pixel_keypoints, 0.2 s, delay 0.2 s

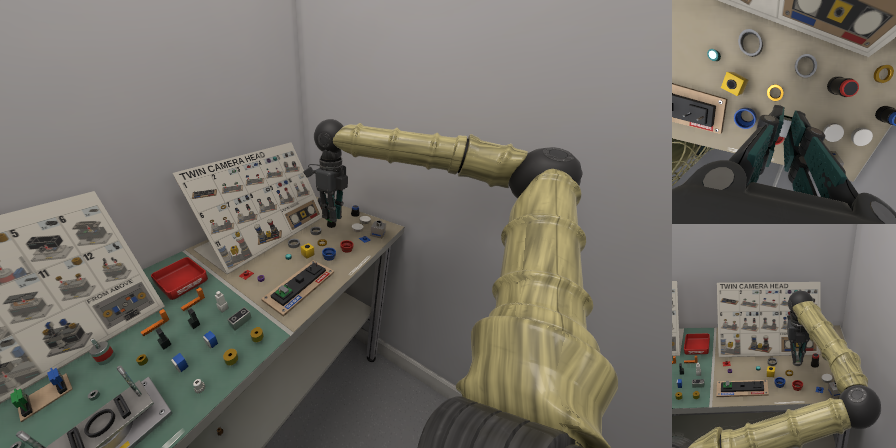R -13 -33 799, 1 85 52, 61 -42 68, 12. Base. Head -41 31. Camera 492, 0 -86 -51

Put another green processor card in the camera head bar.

R482457391481519402486513396 B500500500 E500500
